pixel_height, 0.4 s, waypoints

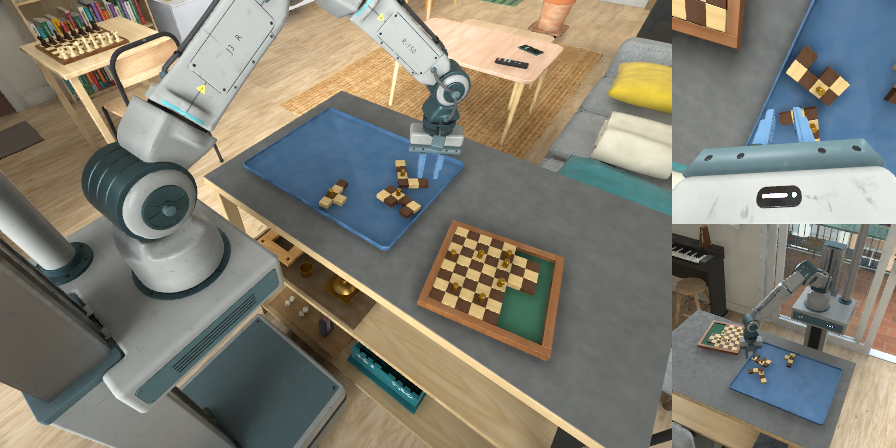R 207 554 658, 0 100 0, -99 0 14, 25. Base. Camera 637, -2 74 67, 100 3 0

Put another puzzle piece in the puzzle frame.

R404161063500487500500 B500500500
